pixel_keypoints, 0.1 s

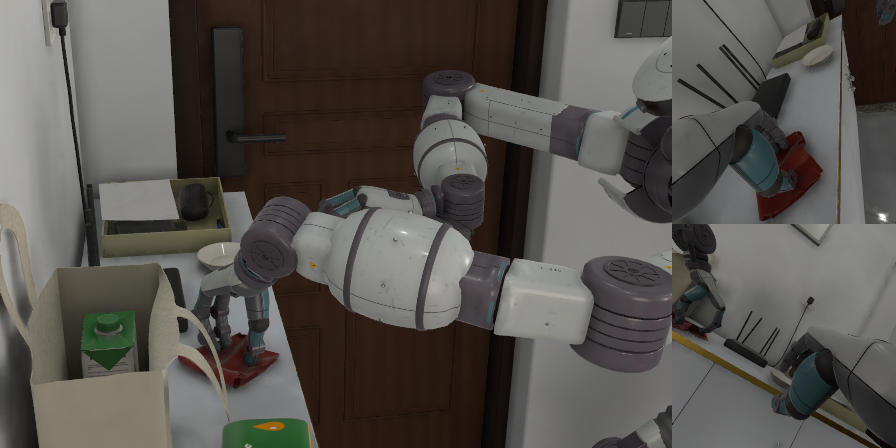R -2 38 1701, -74 66 11, -65 -65 -39, 43, tips 21 27 153, 30 90 154, 6 90 155. L -151 184 1415, -3 92 38, 73 28 -62, 41, tips 22 -27 153, 30 -88 154, 6 -89 154. Camera 1679, 1 -93 -37

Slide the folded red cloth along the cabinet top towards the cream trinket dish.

R547464500510549501486512499t500500500i500500500m500500500 L399575502413696500388669505t499501500i500500500m500499500
